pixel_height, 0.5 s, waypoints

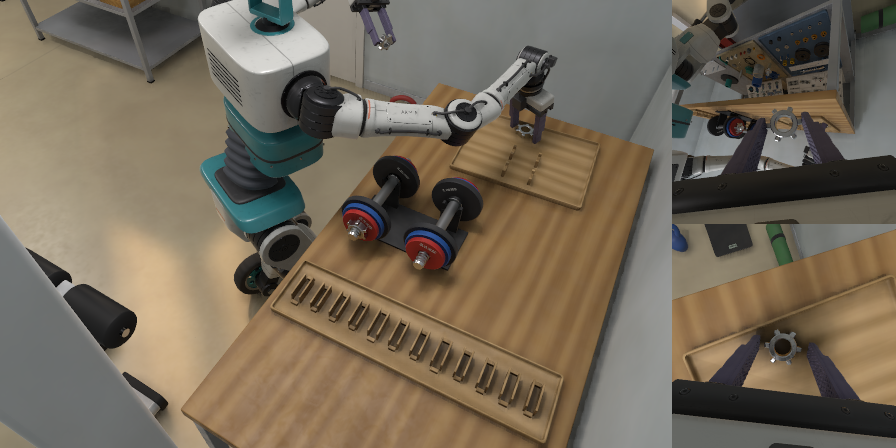R 534 967 1178, 22 97 14, 54 0 -84, 76. L 141 875 1521, 33 52 -79, 82 26 52, 55. Base. Camera 988, -1 76 65, 100 1 0

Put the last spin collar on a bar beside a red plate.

R525129022501500500470 L383039113500500501490 B500500500
